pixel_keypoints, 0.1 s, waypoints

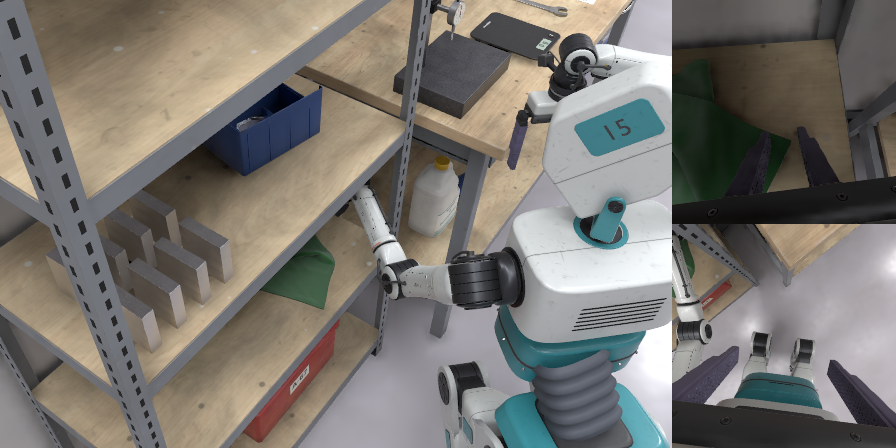R 443 -139 1471, -3 69 72, 98 -11 15, 128. L -85 -8 1942, -52 40 75, 45 -62 64, 39. Camera 1949, 3 -69 -72

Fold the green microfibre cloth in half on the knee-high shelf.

R719335500 L490473501472492499465506504
